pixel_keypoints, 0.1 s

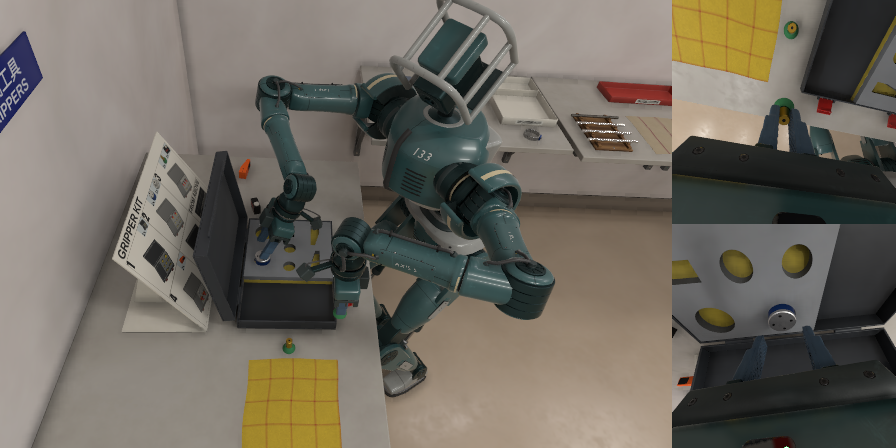R -184 57 1213, -49 67 56, 21 71 -67, 49. L 11 172 1009, -9 70 71, -4 -71 70, 14. Base. Camera 999, 9 -70 -71

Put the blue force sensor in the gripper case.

R448482503 L510566500504612498504627502 B500500500
